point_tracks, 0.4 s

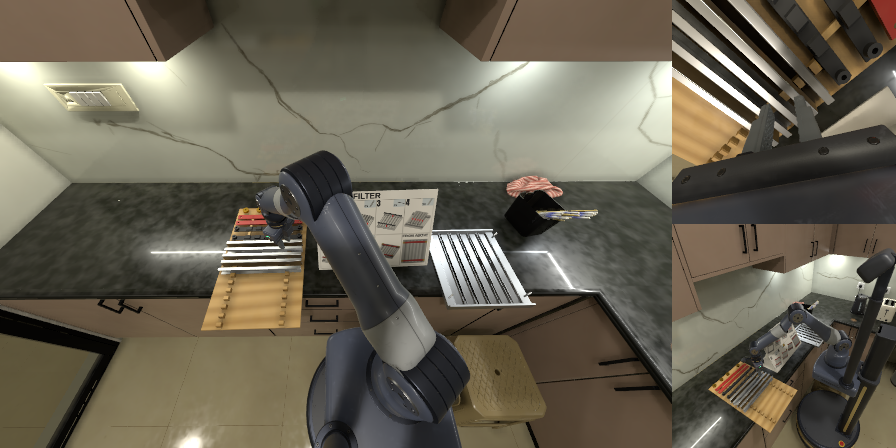R -192 68 835, 0 62 78, 45 -70 56, 27. Base. Head 0 52. Camera 786, 0 -62 -78
0: (276.9, 221.0, 0.742)
1: (279.7, 246.0, 0.822)
2: (287.0, 236.7, 0.848)
base: (0.000, 0.000, 0.000)
head: (0.000, 0.899)

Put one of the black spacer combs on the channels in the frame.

0: (278.8, 211.1, 0.782)
1: (283.1, 236.3, 0.862)
2: (286.6, 226.8, 0.891)
head: (-0.001, 0.898)
